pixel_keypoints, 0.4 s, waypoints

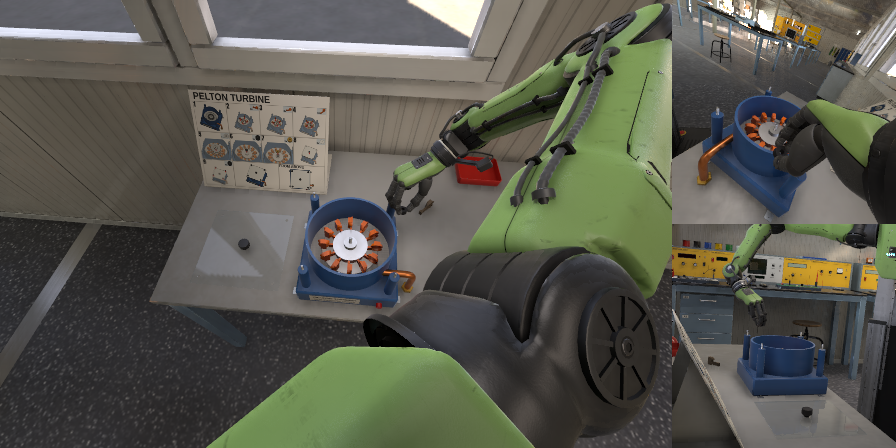R 164 -40 700, -11 74 66, -98 4 -21, 13, tips 15 31 124, 24 60 125, 6 59 125, -10 42 56. Base. Head -37 57. Camera 765, 0 -54 -84

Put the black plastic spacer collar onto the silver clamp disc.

R521444444521496473513494484t502513497i498491497m500494497r500501500 B500500500
